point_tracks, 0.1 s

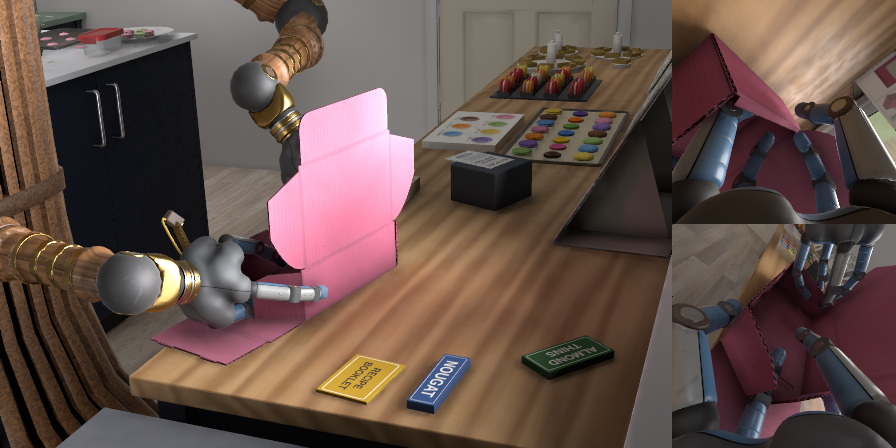R -102 87 1462, 58 4 81, 80 16 -58, 160, tips 0 -87 179, 32 5 189, 1 93 179, -12 4 183. L 46 -11 1588, 64 77 -2, 42 -32 85, 50, tips 0 35 179, 37 1 180, 0 -35 179, -35 0 179. Base. Camera 1411, -5 -94 -34
0: (214.2, 280.8, 1.364)
1: (224.4, 268.8, 1.514)
2: (314.8, 291.8, 1.410)
3: (0.000, -0.087, 0.179)
4: (0.032, 0.005, 0.189)
5: (0.001, 0.093, 0.179)
6: (-0.012, 0.004, 0.183)
10: (316.2, 160.6, 1.590)
11: (370.8, 209.7, 1.618)
12: (354.1, 223.3, 1.558)
13: (0.000, 0.035, 0.179)
14: (0.037, 0.001, 0.180)
15: (0.000, -0.035, 0.179)
16: (-0.035, 0.000, 0.179)
base: (0.000, 0.000, 0.000)

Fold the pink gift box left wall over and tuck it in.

0: (212.7, 289.5, 1.366)
1: (227.1, 274.4, 1.511)
2: (309.8, 296.8, 1.415)
5: (0.000, 0.086, 0.180)
6: (-0.032, 0.004, 0.189)
10: (315.2, 162.7, 1.586)
11: (370.3, 208.6, 1.624)
12: (359.2, 223.0, 1.561)
14: (0.033, 0.012, 0.178)
16: (-0.034, 0.000, 0.179)
